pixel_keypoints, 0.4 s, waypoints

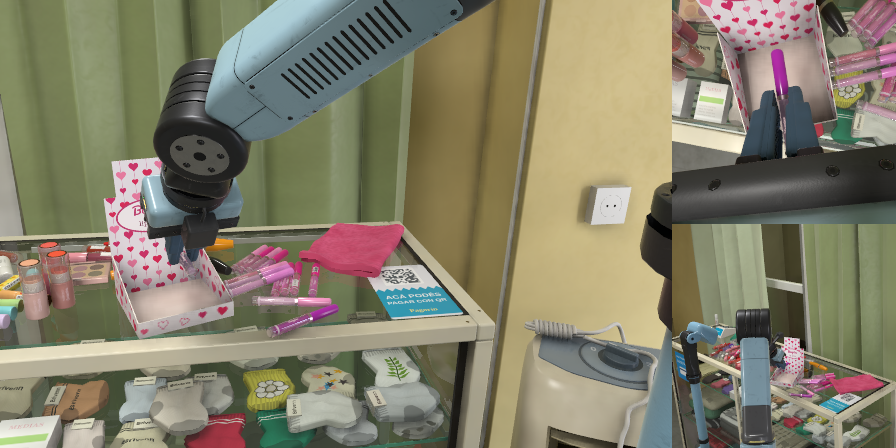R -184 29 658, -32 54 78, 88 -14 46, 11. Camera 1324, 3 -95 -33

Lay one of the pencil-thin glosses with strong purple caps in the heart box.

R342456488320545490337541484
